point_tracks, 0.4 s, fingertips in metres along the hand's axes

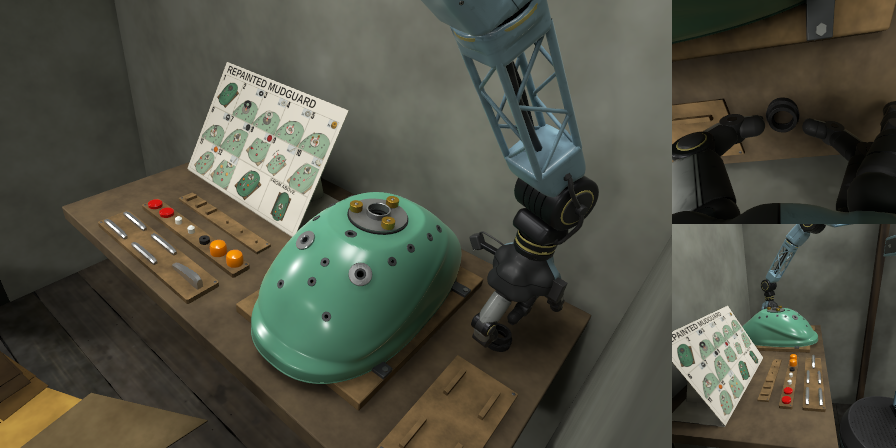R 290 184 817, -7 82 57, 78 -30 54, 46, tips 0 -36 158, 30 124 157, 0 34 160, -30 124 157. Base. Camera 626, 7 -82 -57
0: (520.8, 275.8, 0.749)
1: (489.0, 335.8, 0.799)
2: (511.2, 319.7, 0.835)
3 thumb: (0.000, -0.036, 0.158)
4 index: (0.030, 0.124, 0.157)
5 middle: (0.000, 0.034, 0.160)
6 ring: (-0.030, 0.124, 0.157)
base: (0.000, 0.000, 0.000)

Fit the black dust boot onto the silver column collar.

0: (518.8, 279.1, 0.754)
1: (487.6, 338.5, 0.804)
2: (509.8, 322.3, 0.840)
